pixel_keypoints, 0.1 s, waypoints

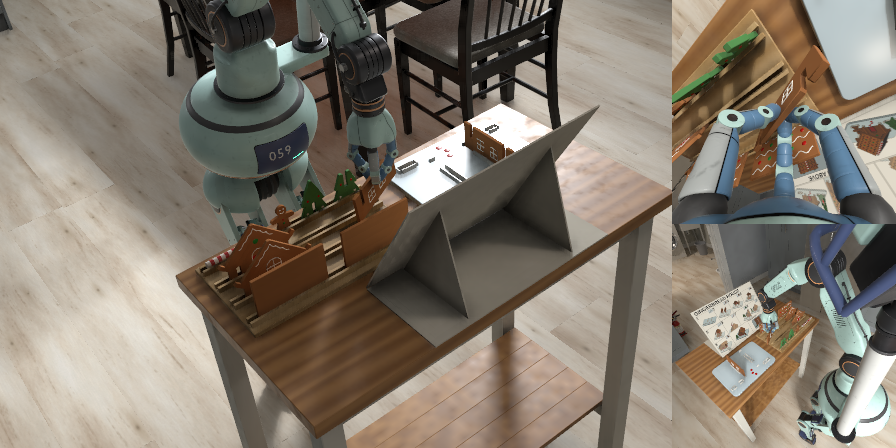R 76 -92 1667, 11 78 62, 85 25 -46, 2, tips 0 -13 146, 4 4 145, -6 5 144. Base. Camera 1080, -12 -77 -62

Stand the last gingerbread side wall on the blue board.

R542338508538415509556419508t500522487i478484480m523485481 B500500500
